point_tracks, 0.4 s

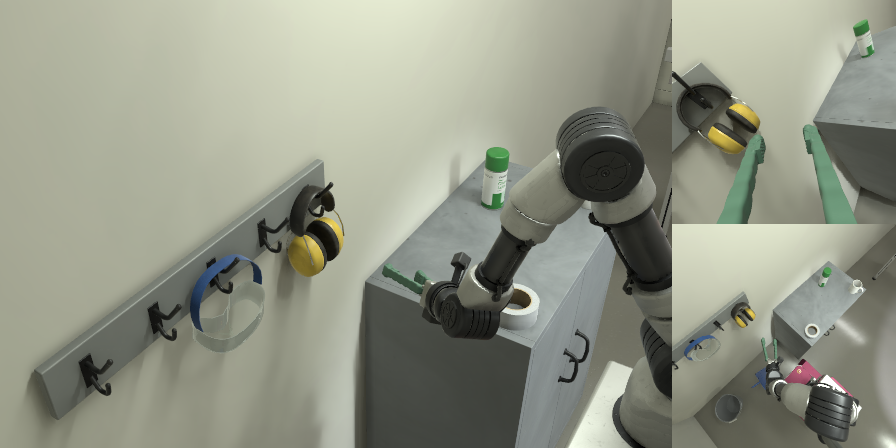R 134 99 1438, -32 -20 93, 91 21 36, 53. Camera 1212, -3 -82 -58
0: (431.1, 291.2, 1.327)
1: (387.4, 270.2, 1.425)
2: (420.5, 277.3, 1.452)

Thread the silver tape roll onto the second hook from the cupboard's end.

0: (458.6, 256.8, 1.403)
1: (419.4, 254.1, 1.513)
2: (454.4, 258.7, 1.528)
